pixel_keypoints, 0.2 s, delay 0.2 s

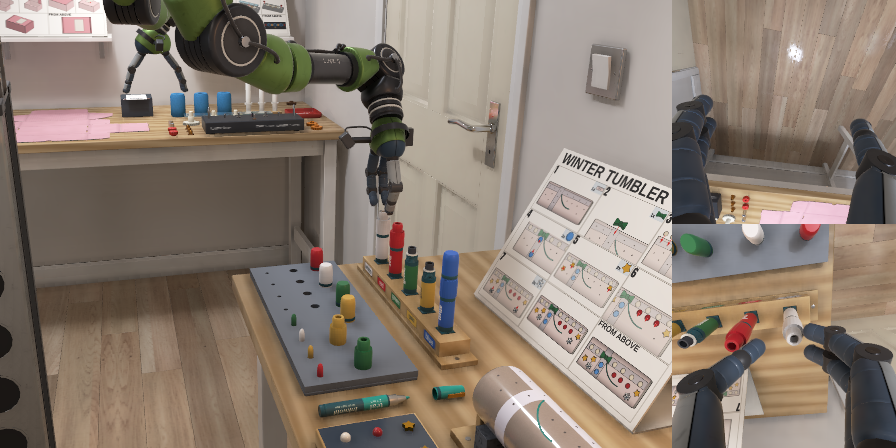R 88 -41 1266, -2 94 33, -26 -33 91, 36, tips 0 -27 145, 12 27 147, -12 27 147. L -477 -363 1859, -2 94 33, -93 10 -35, 126, tips 0 75 145, 12 -74 147, -12 -74 147. Base. Camera 519, 2 -94 -33

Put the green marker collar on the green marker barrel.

R548369460551478463539465460t500500500i500499500m500499500 L317225500292296500348293500 B500500500
